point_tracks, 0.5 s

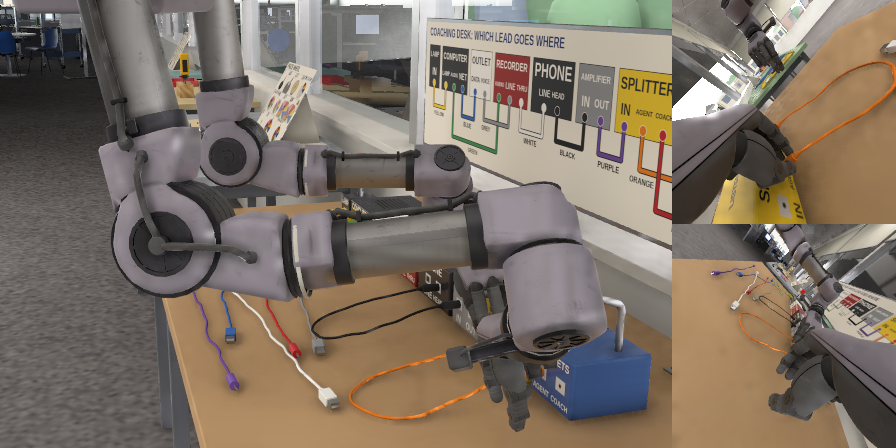R 177 183 854, 16 86 48, -13 -46 88, 29, tips 15 25 125, 22 69 126, 5 69 126, -11 40 66, -27 38 59. L 209 155 1153, 21 98 7, -17 -3 98, 5, tips 16 -36 124, 21 -58 125, 5 -56 125, -12 -43 56, -28 -40 51. Base. Camera 1291, 0 -97 -26
0: (501.1, 306.7, 0.797)
1: (516.4, 418.2, 0.833)
2: (501.3, 386.9, 0.876)
3: (0.015, 0.025, 0.125)
4: (0.022, 0.069, 0.126)
5: (0.005, 0.069, 0.126)
6: (-0.011, 0.040, 0.066)
7: (-0.027, 0.038, 0.059)
10: (469.4, 250.8, 1.145)
11: (483.3, 334.1, 1.166)
12: (489.7, 337.1, 1.141)
13: (0.016, -0.036, 0.124)
14: (0.021, -0.058, 0.125)
15: (0.005, -0.056, 0.125)
16: (-0.012, -0.043, 0.056)
17: (-0.028, -0.040, 0.051)
base: (0.000, 0.000, 0.000)

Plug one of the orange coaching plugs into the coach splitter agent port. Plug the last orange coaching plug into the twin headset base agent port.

0: (502.8, 306.1, 0.797)
1: (518.2, 417.5, 0.833)
2: (503.0, 386.3, 0.876)
4: (0.022, 0.068, 0.126)
5: (0.005, 0.068, 0.126)
6: (-0.011, 0.040, 0.067)
10: (469.7, 250.1, 1.144)
11: (484.1, 333.1, 1.166)
12: (491.6, 336.3, 1.139)
13: (0.016, -0.035, 0.124)
15: (0.005, -0.057, 0.125)
17: (-0.027, -0.040, 0.052)
